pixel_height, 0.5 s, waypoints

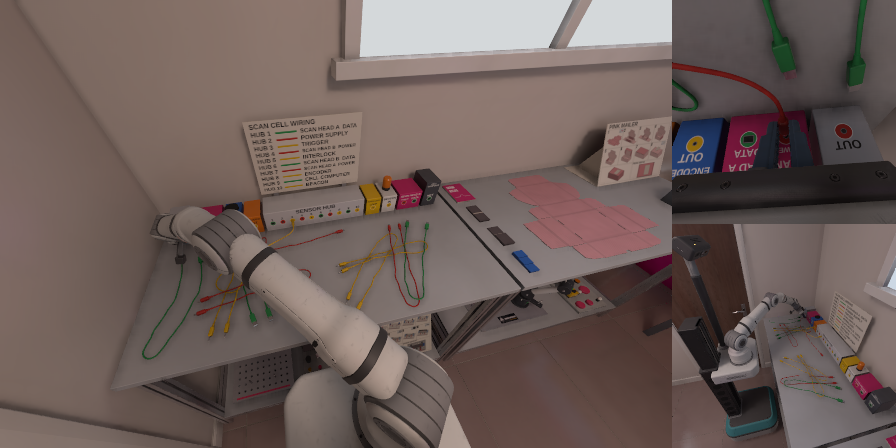R -511 672 607, -13 82 55, -97 -1 -23, 11. Base. Camera 727, 0 70 72, 100 0 0

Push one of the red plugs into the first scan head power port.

R200235054500500499489 B500500500
